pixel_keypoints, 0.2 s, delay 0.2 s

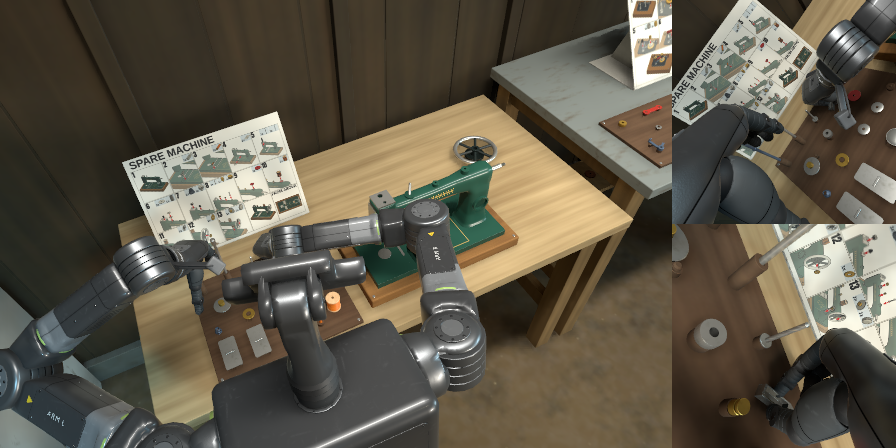R -156 104 1291, 22 47 85, -83 -38 42, 2, tips 15 34 124, 16 56 126, 6 44 66, -10 40 58, -21 39 53. L -254 114 958, 8 66 74, -6 75 -66, 96, tips 15 12 123, 21 -106 124, 4 -106 125, -13 -107 122, -28 -104 102. Base. Camera 1036, -8 -66 -75

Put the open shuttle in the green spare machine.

R423525496441556497438553495t501511497i501491497m500501497r499501498l500502498 L351527500363623500377550500t500500500m500500500
